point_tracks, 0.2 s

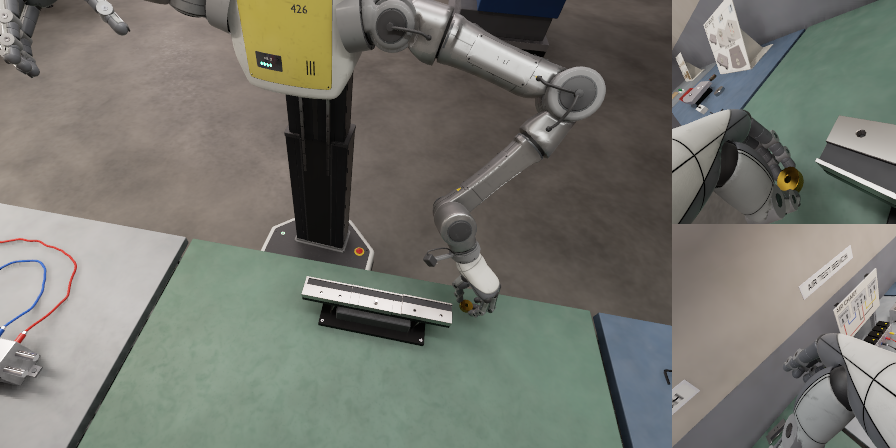R -326 -225 447, 43 90 -3, -89 43 -14, 104, tips 9 -10 133, 25 112 135, 7 113 135, -11 113 131. L 320 195 901, -1 62 78, -72 -55 42, 20, tips 16 -32 134, 25 -70 136, 6 -68 135, -12 -63 132. Camera 1727, 2 -62 -79
0: (25.9, -49.3, 0.451)
1: (116.0, 19.7, 0.456)
2: (14.5, 55.9, 0.439)
3: (0.009, -0.010, 0.133)
4: (0.025, 0.112, 0.135)
5: (0.007, 0.113, 0.135)
6: (-0.011, 0.113, 0.131)
10: (482.1, 278.1, 0.807)
11: (458.9, 297.6, 0.909)
12: (473.4, 308.1, 0.892)
13: (0.016, -0.032, 0.134)
14: (0.025, -0.070, 0.136)
15: (0.006, -0.068, 0.135)
16: (-0.012, -0.063, 0.132)

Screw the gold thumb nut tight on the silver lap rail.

0: (26.0, -49.2, 0.451)
1: (116.0, 19.6, 0.456)
2: (14.6, 55.9, 0.439)
10: (482.6, 269.5, 0.792)
11: (463.6, 295.1, 0.887)
12: (472.9, 301.5, 0.875)
13: (0.017, -0.053, 0.127)
14: (0.023, -0.054, 0.131)
15: (0.006, -0.061, 0.133)
